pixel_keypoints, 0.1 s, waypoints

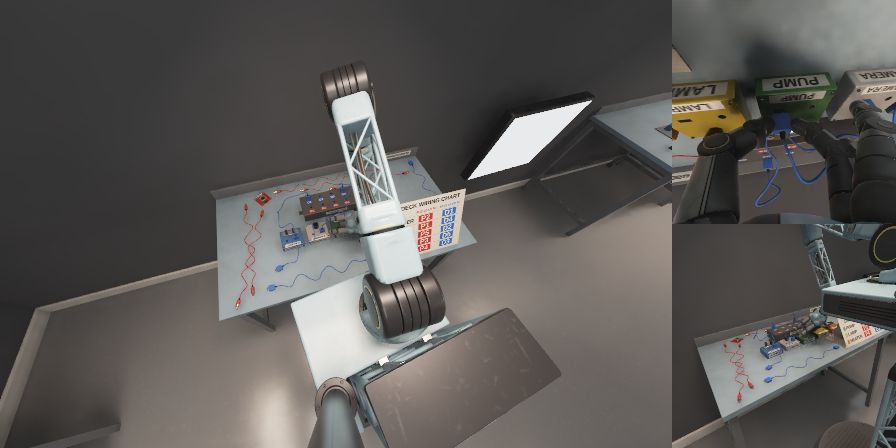R 61 -5 1146, -29 4 96, -95 14 -29, 18, tips 0 -24 176, 30 94 177, 0 18 178, -30 94 177. Camera 1890, 0 -53 -85

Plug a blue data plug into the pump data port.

R520495501513497499508498503t500510497i500500500m500486495r500499500
